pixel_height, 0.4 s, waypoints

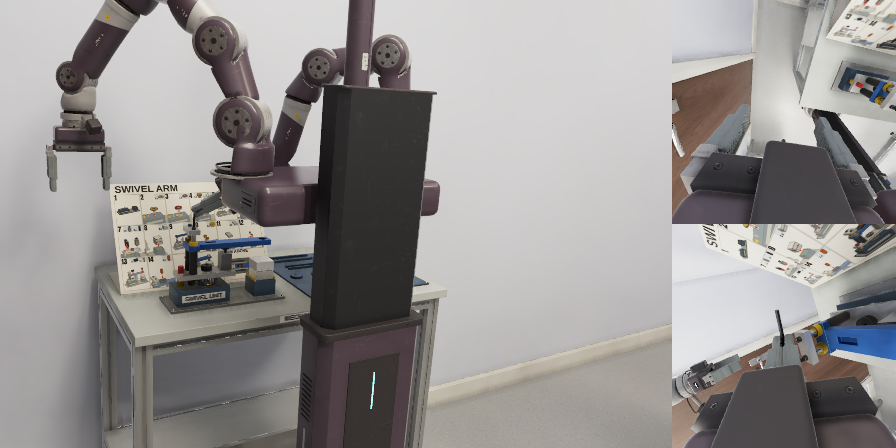R -324 320 1416, -85 50 -17, 49 87 9, 4. L -534 239 1229, 0 100 0, 86 1 51, 94. Base. Camera 551, 2 23 97, 100 -7 0

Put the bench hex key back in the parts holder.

R201205242501495494496 L079184312500500500500 B500500500
